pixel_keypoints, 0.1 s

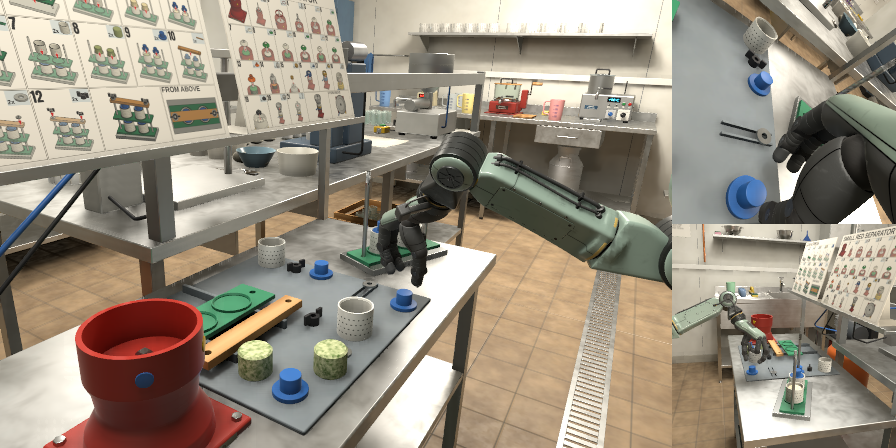R 129 86 911, 10 91 39, -48 -30 82, 45, tips 20 24 149, 31 88 150, 8 88 150, -13 48 79. Base. Camera 442, 4 -95 -31

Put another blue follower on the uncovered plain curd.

R565489498580590494557568499t500500500i500500500m500500500r500501500
